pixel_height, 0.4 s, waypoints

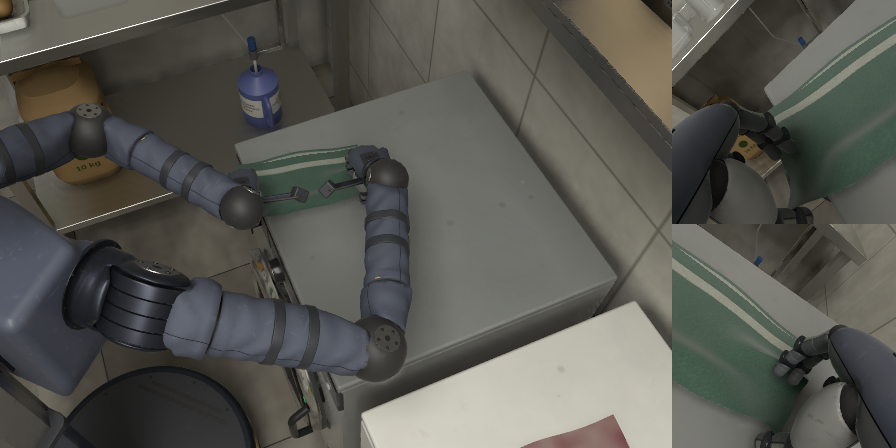R 23 1111 828, -3 99 14, -23 -14 96, 52, tips 15 12 125, 24 80 127, 6 80 126, -10 40 64, -21 39 58. L -191 1113 779, -3 99 14, 21 14 -97, 51, tips 15 -13 125, 26 -78 127, 7 -80 126, -10 -41 64, -21 -40 57. Camera 1136, -2 84 55, 100 2 0

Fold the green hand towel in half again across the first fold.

R358178040497500499508t500496499i499505498m500505499r500500502l500500501 L251200039497500499509t500504500i498494498m499497499r500500502l500500502
